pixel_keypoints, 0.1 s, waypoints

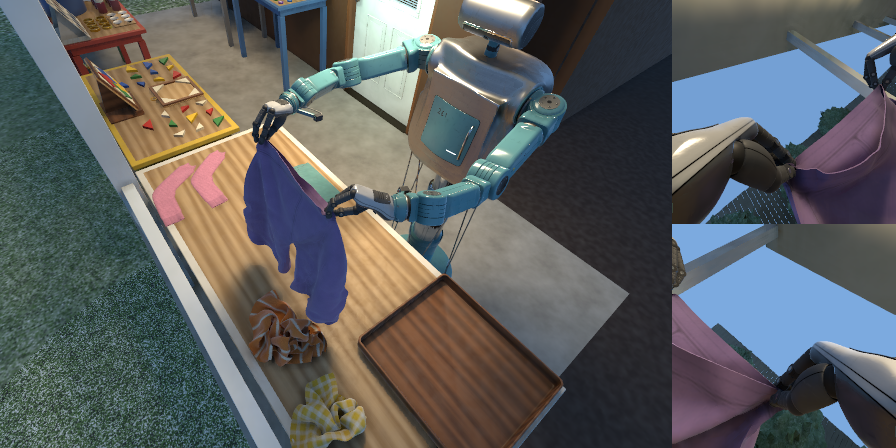R -207 -234 964, -46 89 2, -29 -13 -95, 0, tips 15 39 125, 22 49 125, 3 47 126. L -9 -26 802, -83 38 41, 56 51 66, 0, tips 15 -45 122, 21 -55 126, 5 -52 124. Base. Camera 1970, 4 -64 -77

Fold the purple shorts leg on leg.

R443334526427392528423389529t505540478i496473485m503487492 L536467533496502533491496534t505469482i498527486m501509495 B501501500
